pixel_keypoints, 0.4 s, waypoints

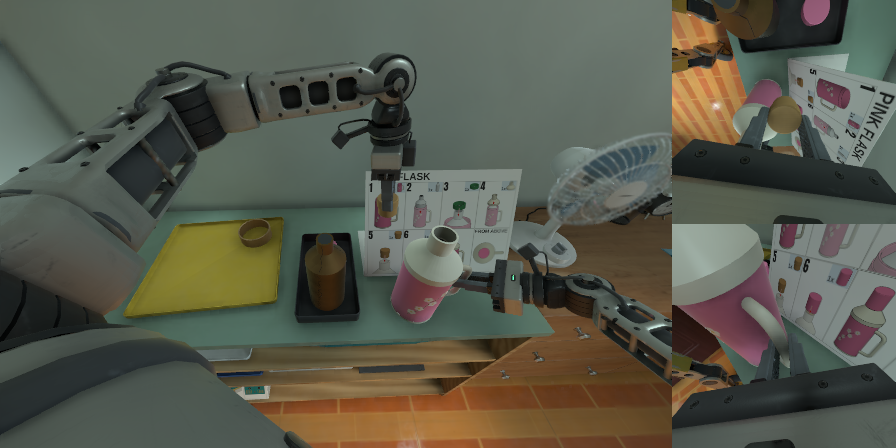R 294 133 541, -74 3 67, 54 -57 62, 14. L 108 -54 460, 15 75 64, 27 -66 70, 42. Base. Head 28 43. Camera 565, 0 -73 -68

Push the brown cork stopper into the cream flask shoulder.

R683594503619586510620577494 L608355296597448333602474331 B500500500 E499500
